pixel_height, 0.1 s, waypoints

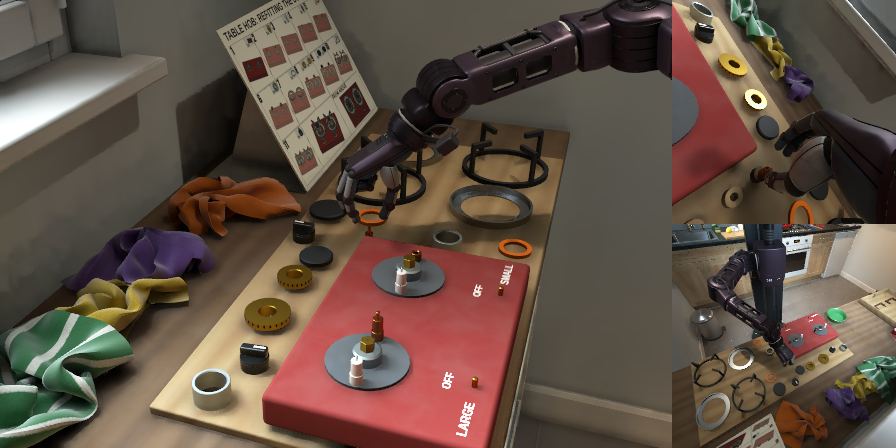R 48 508 940, 0 100 0, -100 0 -6, 26, tips 13 20 104, 20 58 105, 5 59 105, -8 33 55, -18 33 50. Base. Camera 586, 0 49 87, 100 0 0

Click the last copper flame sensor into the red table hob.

R368213073501500500499t500501500i501500500m500501500r500500499l500500500 B500501500
